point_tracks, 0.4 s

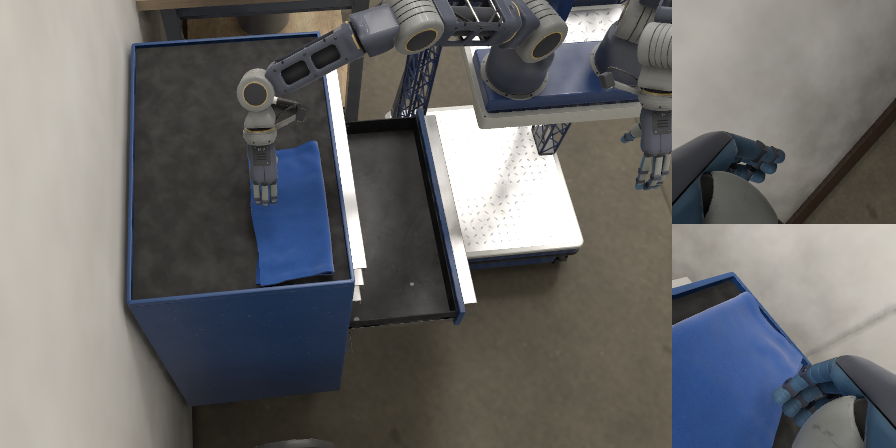R -137 -74 1488, -3 49 87, 7 87 -49, 42, tips 13 12 104, 18 67 105, 3 67 105, -10 67 102. L 543 -114 1304, -3 46 88, -12 -88 46, 81, tips 13 10 103, 18 -89 104, 3 -89 105, -11 -90 102. Camera 1745, 3 -47 -88
0: (266.0, 154.3, 1.384)
1: (268.9, 175.2, 1.504)
2: (269.7, 200.3, 1.473)
3: (0.013, 0.012, 0.104)
4: (0.018, 0.067, 0.105)
5: (0.003, 0.067, 0.105)
6: (-0.010, 0.067, 0.102)
10: (661.7, 121.6, 1.198)
11: (624.6, 137.7, 1.327)
12: (641.6, 184.1, 1.281)
13: (0.013, 0.010, 0.103)
14: (0.018, -0.089, 0.104)
15: (0.003, -0.089, 0.105)
16: (-0.011, -0.090, 0.102)

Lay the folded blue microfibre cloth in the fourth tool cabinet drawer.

0: (276.8, 194.3, 1.354)
1: (279.1, 213.9, 1.473)
2: (279.5, 240.0, 1.441)
3: (0.013, 0.013, 0.104)
5: (0.003, 0.066, 0.105)
6: (-0.010, 0.066, 0.102)
10: (661.9, 121.5, 1.198)
11: (624.8, 137.7, 1.327)
12: (641.8, 184.1, 1.281)
